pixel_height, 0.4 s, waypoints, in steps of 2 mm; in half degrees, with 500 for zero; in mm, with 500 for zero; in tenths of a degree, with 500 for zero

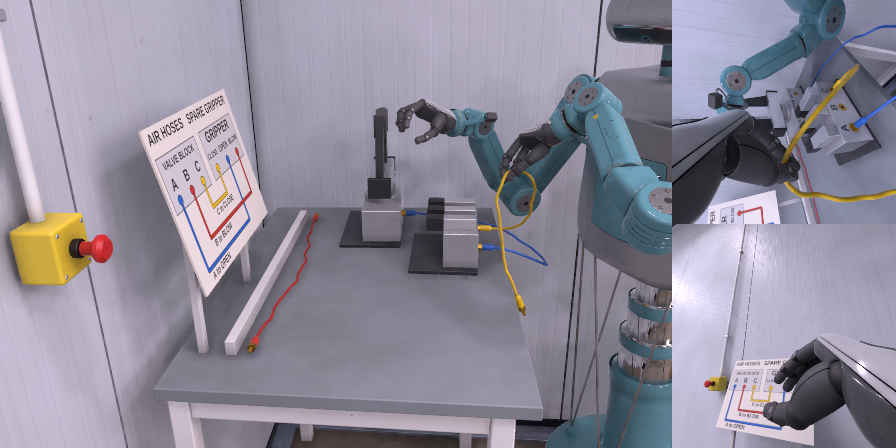R 154 308 1341, -55 34 -76, -67 -73 16, 26, tips 15 26 125, 21 67 126, 4 67 125. L 346 390 1251, -64 75 -14, 26 4 -97, 0, tips 14 -42 125, 22 -47 125, 6 -48 126. Base. Camera 1520, -2 36 93, 100 5 0

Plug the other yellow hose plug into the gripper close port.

R412131606500500500499t500500500 L499153587492512517500t504476490i497514493m499509495 B500500500
